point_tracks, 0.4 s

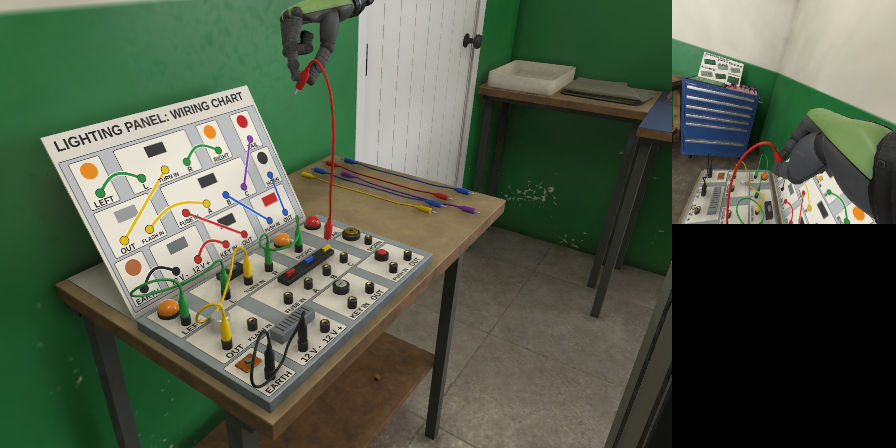R -47 -221 766, -14 99 3, -84 -10 -54, 0, tips 17 38 124, 16 59 126, 7 45 62, -10 43 55. Camera 1332, 1 -88 -47
0: (314.3, -9.0, 0.762)
1: (309.1, 74.6, 0.771)
2: (297.3, 71.1, 0.760)
3: (0.017, 0.038, 0.124)
4: (0.016, 0.059, 0.126)
5: (0.007, 0.045, 0.062)
6: (-0.010, 0.043, 0.055)

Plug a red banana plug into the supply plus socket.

0: (314.9, -7.4, 0.768)
1: (314.9, 75.1, 0.773)
2: (303.0, 72.2, 0.762)
3: (0.018, 0.051, 0.119)
4: (0.018, 0.046, 0.121)
6: (-0.010, 0.042, 0.056)
